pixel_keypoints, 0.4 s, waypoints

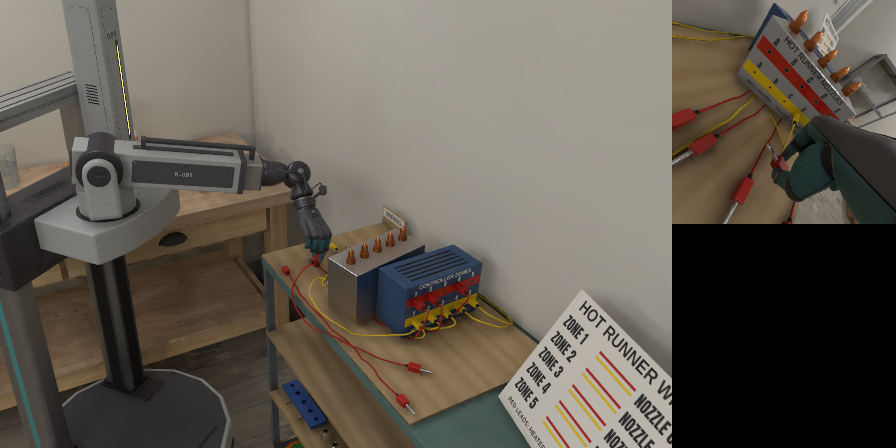R -52 87 1851, -10 90 42, 59 39 -70, 0, tips 16 39 121, 16 63 122, 7 33 70, -8 29 64, -17 31 57. Base. Camera 1884, 1 -88 -48

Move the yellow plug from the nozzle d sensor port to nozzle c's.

R496486507488543505494547506t506536478i509458477m500500500r500500499l501500501 B500500500
